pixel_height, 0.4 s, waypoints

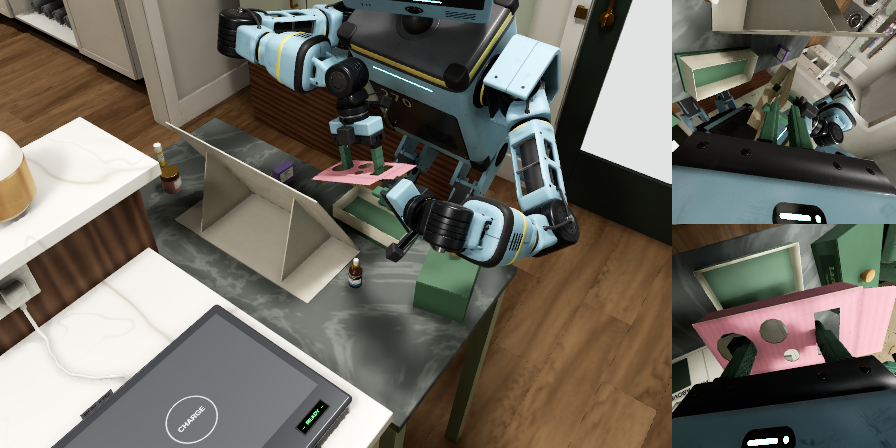R 60 841 1019, 19 92 -34, 73 -36 -58, 75. L 88 781 872, -46 40 79, -53 -84 12, 14. Base. Camera 1022, 0 70 71, 100 0 0

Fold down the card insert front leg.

R363171180507534487490 L378195247484513527505 B500500500
